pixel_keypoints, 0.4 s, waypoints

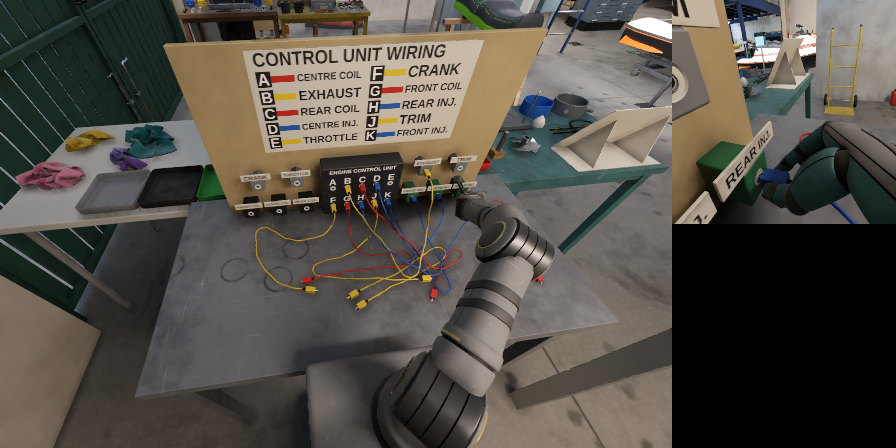R 442 -96 936, -12 -14 98, 99 -11 10, 3, tips 13 28 104, 13 50 105, 6 38 52. Base. Head -8 49. Camera 706, 0 -66 -75

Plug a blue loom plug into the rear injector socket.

R647456509623454509626453508t504522491i504478490m500500500 B500500500
